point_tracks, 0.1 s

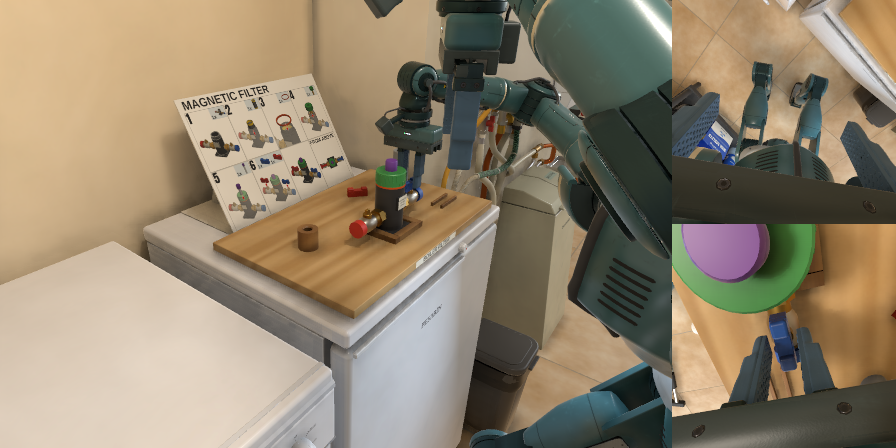R 157 -93 1008, 0 89 45, -79 -28 55, 24. L 125 -90 496, 0 89 45, 16 -45 88, 110. Base. Camera 474, 0 -89 -45
0: (412.9, 123.5, 0.954)
1: (417.9, 181.6, 0.996)
2: (399.8, 176.9, 1.020)
10: (469.2, 11.8, 0.442)
11: (451.1, 121.2, 0.554)
12: (459.3, 157.1, 0.439)
base: (0.000, 0.000, 0.000)

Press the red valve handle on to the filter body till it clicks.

0: (413.3, 117.1, 0.948)
1: (419.7, 176.1, 0.988)
2: (398.9, 170.8, 1.016)
10: (469.3, 11.7, 0.442)
11: (451.2, 121.1, 0.554)
12: (459.3, 157.1, 0.439)
